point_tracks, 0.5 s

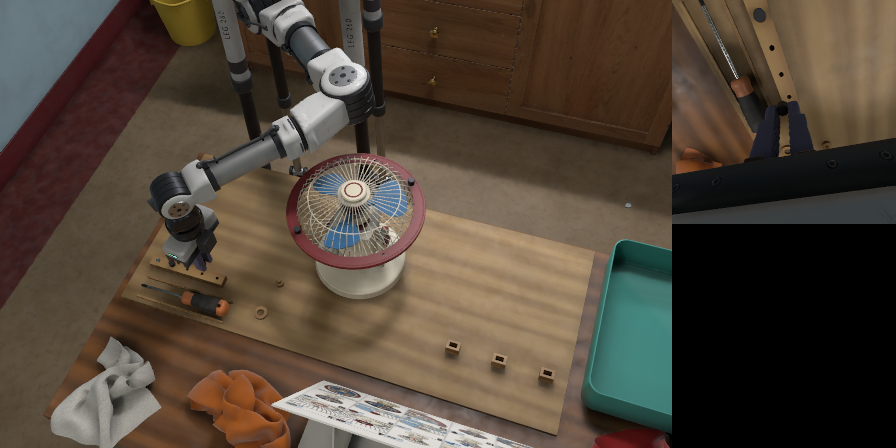R -264 74 1430, 9 55 83, 44 -77 46, 11. Base. Camera 1297, -8 -56 -83
0: (187.0, 227.1, 1.330)
1: (198.2, 266.5, 1.422)
2: (206.6, 254.0, 1.437)
base: (0.000, 0.000, 0.000)

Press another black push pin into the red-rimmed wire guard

0: (236.1, 226.9, 1.234)
1: (245.8, 266.1, 1.329)
2: (253.2, 258.4, 1.337)
